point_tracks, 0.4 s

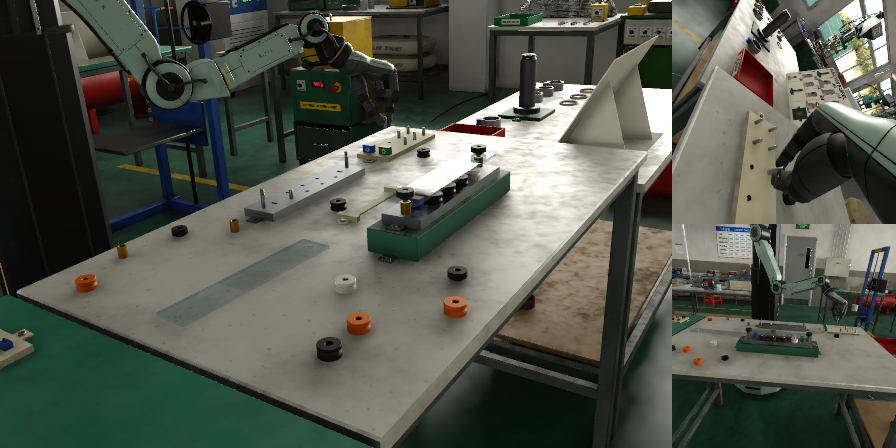R 114 -253 1581, 32 94 11, 86 -33 39, 0, tips 19 44 148, 22 67 150, 8 54 77, -13 51 69. Base. Camera 435, -6 -93 -37
0: (367.6, 66.1, 1.568)
1: (379.9, 116.6, 1.577)
2: (387.0, 114.3, 1.585)
3: (0.019, 0.044, 0.148)
4: (0.022, 0.067, 0.150)
5: (0.008, 0.054, 0.077)
6: (-0.013, 0.051, 0.069)
base: (0.000, 0.000, 0.000)

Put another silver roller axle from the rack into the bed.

0: (352.5, 62.0, 1.506)
1: (365.3, 114.6, 1.515)
2: (372.8, 112.2, 1.523)
3: (0.021, 0.054, 0.145)
4: (0.024, 0.057, 0.147)
5: (0.008, 0.054, 0.076)
6: (-0.013, 0.052, 0.068)
